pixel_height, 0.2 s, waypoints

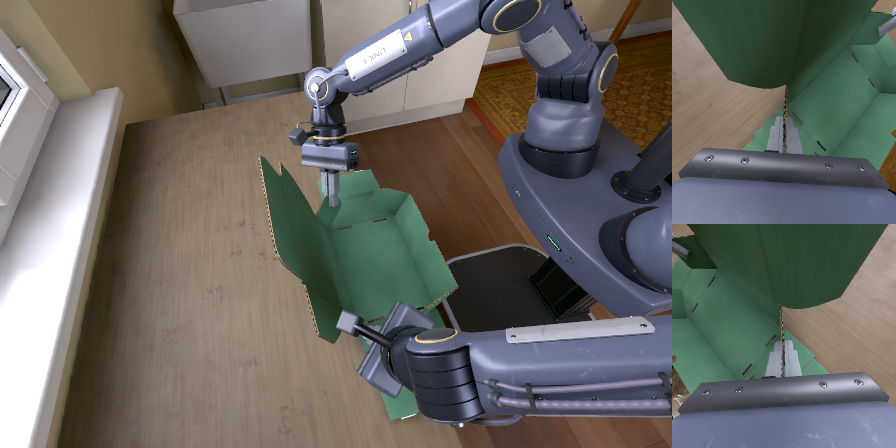R -39 555 468, -2 86 -51, -85 26 46, 2. L 31 554 180, -26 85 45, 54 -26 80, 2. Base. Camera 612, -4 81 59, 100 5 0

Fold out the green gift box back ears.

R330199056494484503501 L373336056503516505501 B500500500
